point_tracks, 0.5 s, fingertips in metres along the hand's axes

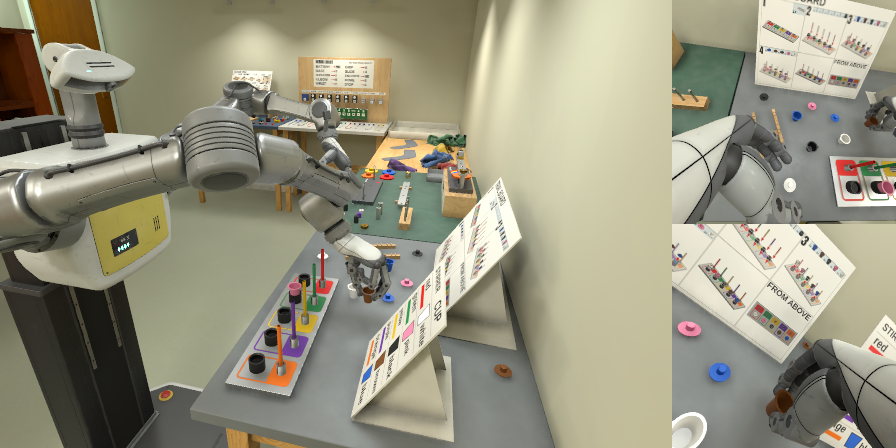R 75 158 899, 3 95 31, 93 9 -36, 19, tips 16 33 134, 25 68 135, 7 69 135, -11 43 64. L -25 -115 1148, -41 88 -24, -86 -46 -23, 47, tips 13 -19 134, 26 -82 136, 7 -82 136, -11 -43 71. Base. Camera 579, 1 -92 -40
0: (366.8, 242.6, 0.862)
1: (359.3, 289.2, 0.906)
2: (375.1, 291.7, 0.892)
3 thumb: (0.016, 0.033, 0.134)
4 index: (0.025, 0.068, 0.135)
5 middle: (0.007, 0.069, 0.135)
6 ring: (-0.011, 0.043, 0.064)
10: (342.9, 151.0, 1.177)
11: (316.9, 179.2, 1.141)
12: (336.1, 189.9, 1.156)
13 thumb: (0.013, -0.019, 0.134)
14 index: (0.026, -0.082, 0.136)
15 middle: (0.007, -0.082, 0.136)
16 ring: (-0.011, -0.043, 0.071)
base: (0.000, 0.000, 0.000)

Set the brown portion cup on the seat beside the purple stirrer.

0: (355.3, 222.4, 0.823)
1: (347.4, 271.0, 0.872)
2: (360.2, 276.3, 0.847)
3 thumb: (0.015, 0.034, 0.134)
4 index: (0.026, 0.068, 0.134)
5 middle: (0.007, 0.068, 0.135)
6 ring: (-0.011, 0.045, 0.064)
10: (343.0, 151.1, 1.177)
11: (317.0, 179.2, 1.141)
12: (336.3, 190.0, 1.156)
